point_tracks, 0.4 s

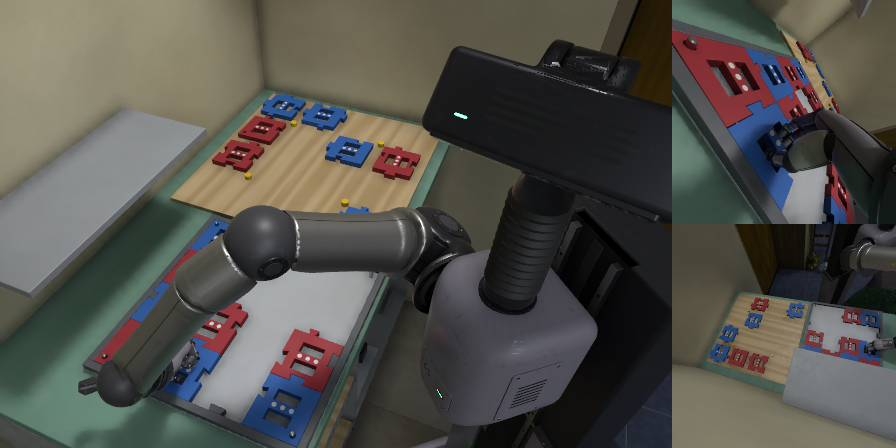R -272 256 915, 8 65 75, 19 -75 63, 20, tips 18 27 105, 18 62 105, 3 58 108, -8 34 54. Base. Camera 1655, 0 -73 -69
0: (156.9, 335.5, 0.825)
1: (175.7, 379.8, 0.903)
2: (184.2, 358.5, 0.928)
3: (0.018, 0.027, 0.105)
4: (0.018, 0.062, 0.105)
5: (0.003, 0.058, 0.108)
6: (-0.008, 0.034, 0.054)
base: (0.000, 0.000, 0.000)

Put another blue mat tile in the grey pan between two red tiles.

0: (154.9, 334.7, 0.820)
1: (173.2, 382.0, 0.895)
2: (184.0, 354.8, 0.927)
3: (0.019, 0.016, 0.106)
6: (-0.008, 0.034, 0.053)
